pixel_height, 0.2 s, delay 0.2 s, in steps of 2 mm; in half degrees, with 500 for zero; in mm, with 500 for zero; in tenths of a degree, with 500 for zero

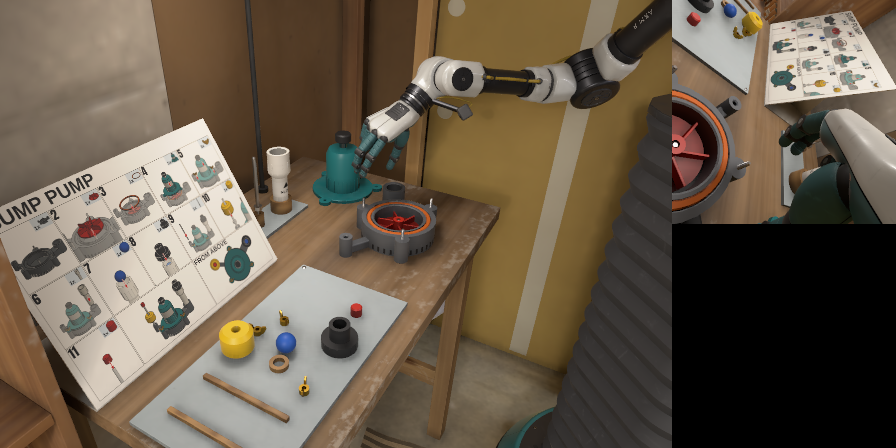R 85 480 1009, -31 95 5, -71 -19 -68, 77, tips 15 1 125, 24 93 125, 6 93 125, -10 40 66, -21 39 60. Base. Camera 1410, 0 52 85, 100 0 0

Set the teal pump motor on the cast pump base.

R355136482493531498487t500506500i500492500m500493500r500500500l501500500 B500500500
